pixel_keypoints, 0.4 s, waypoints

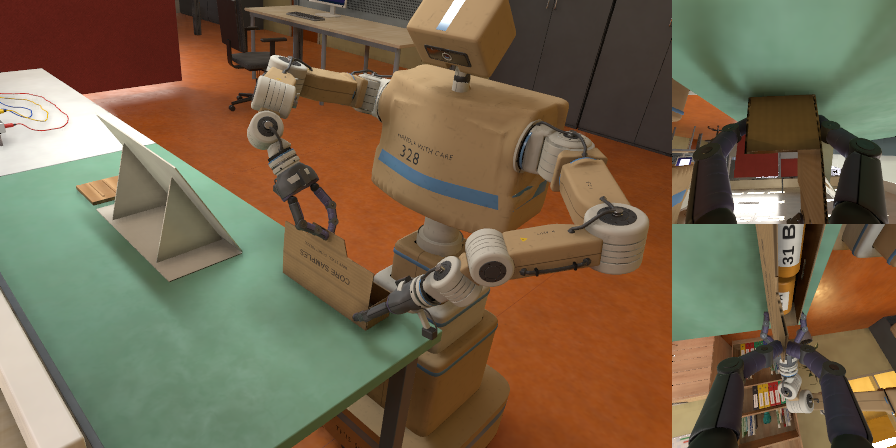R -18 15 1039, 52 85 9, 71 -49 51, 0, tips 0 -8 145, 0 7 145. L 76 172 1051, -54 32 78, -72 30 -62, 67, tips 0 41 146, 0 -43 147. Base. Camera 695, 6 -87 -49

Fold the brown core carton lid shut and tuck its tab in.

R462423493484507492493498496t500495500i500505500 L575607500524637504548615495t500470493i500546485 B500500500
